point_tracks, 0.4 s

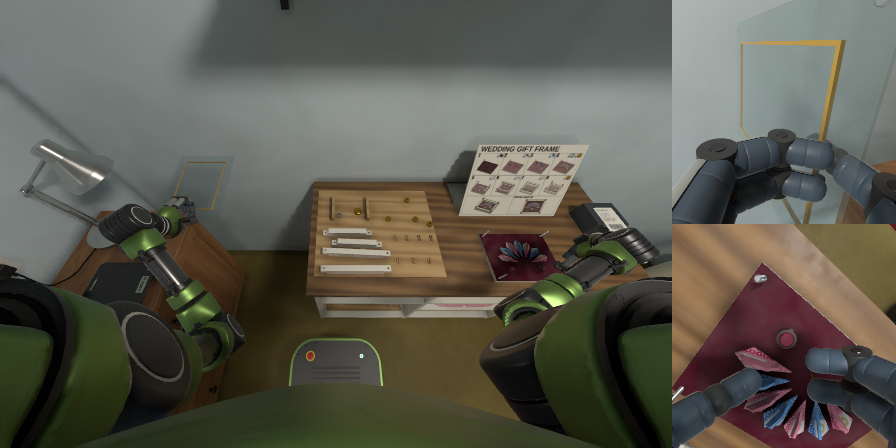R 788 132 782, 0 53 85, -71 60 -37, 29, tips 0 -24 130, 12 22 130, -12 23 131. L -485 -74 745, 0 -59 81, 0 81 59, 0, tips 0 24 145, 12 19 116, -12 19 116. Base. Head 0 57. Camera 1625, 0 -53 -85
0: (594.2, 245.5, 0.680)
1: (562.8, 256.1, 0.791)
2: (558.1, 265.5, 0.773)
3: (0.000, -0.024, 0.130)
4: (0.012, 0.022, 0.130)
5: (-0.012, 0.023, 0.131)
10: (167.2, 221.9, 0.648)
11: (190.2, 203.5, 0.751)
12: (188.0, 198.3, 0.740)
13: (0.000, 0.024, 0.145)
14: (0.012, 0.019, 0.116)
15: (-0.012, 0.019, 0.116)
base: (0.000, 0.000, 0.000)
head: (-0.001, 1.001)

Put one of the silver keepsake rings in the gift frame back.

0: (594.5, 246.0, 0.682)
1: (563.1, 256.5, 0.793)
2: (558.4, 265.8, 0.775)
3: (0.000, -0.024, 0.129)
10: (168.3, 221.6, 0.646)
11: (190.8, 203.0, 0.749)
12: (188.4, 197.7, 0.737)
13: (0.000, -0.001, 0.134)
14: (0.012, 0.024, 0.114)
15: (-0.012, 0.024, 0.114)
base: (0.002, -0.072, 0.001)
